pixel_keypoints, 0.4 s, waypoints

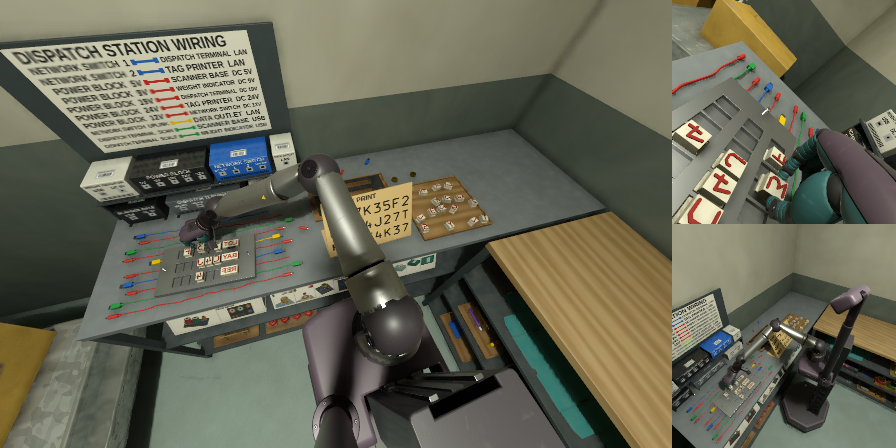R -494 77 816, -18 48 86, -96 10 -26, 8, tips 17 30 124, 17 61 126, 7 45 63, -10 43 56, -22 42 51. Base. Camera 772, 0 -56 -83

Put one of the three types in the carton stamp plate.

R354511511369532508364534511t501517495i502485494m500500500r500500500l500500500 B500500500
